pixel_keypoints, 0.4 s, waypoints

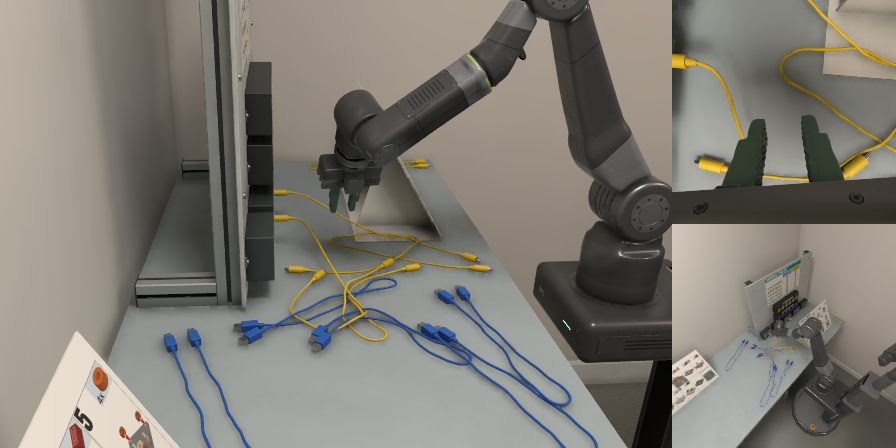R 13 -38 1311, -13 65 75, 97 -8 24, 26. Base. Camera 613, 2 -92 -40

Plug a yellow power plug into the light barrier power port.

R523416482521480492544486470 B500500500
